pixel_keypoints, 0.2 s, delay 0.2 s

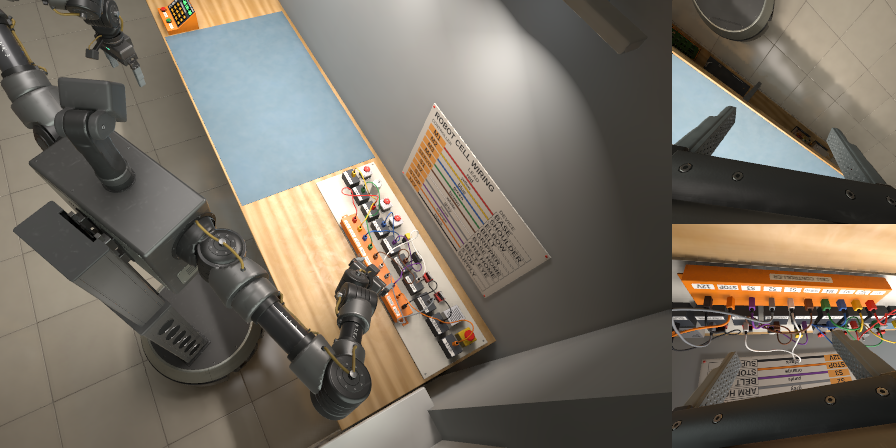R 124 155 1248, 39 -6 92, -72 -64 27, 110. L -655 -476 1250, -11 44 89, -80 -57 18, 110. Base. Camera 1360, 11 -44 -89

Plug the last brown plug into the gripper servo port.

R516583501546596497519549499 L278225500 B500500500
